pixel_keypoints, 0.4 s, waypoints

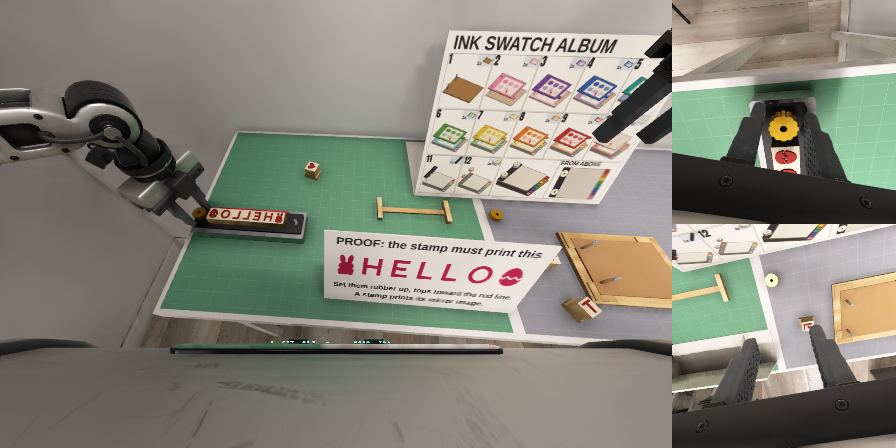R 373 -117 282, 0 52 86, 100 3 -1, 47. L -283 -25 453, 0 52 85, 37 -79 48, 34. Base. Head 0 59. Camera 422, 0 -52 -86

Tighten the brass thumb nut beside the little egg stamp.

L320417495360466497360498495 B500500500
